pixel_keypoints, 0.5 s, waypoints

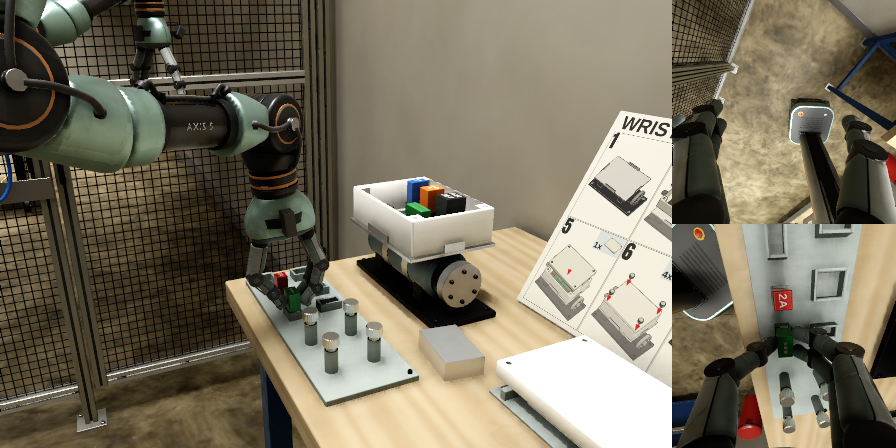R -60 95 762, 10 92 38, 91 -24 33, 15, tips 0 -16 145, 12 16 147, -12 16 147. L -382 -291 1221, 1 94 34, 80 20 -57, 126, tips 0 75 145, 12 -74 147, -12 -74 147. Base. Camera 384, -1 -94 -34

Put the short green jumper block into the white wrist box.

R441477500441606499468595501t500497500i500501500m500501500 L317212500 B500500500
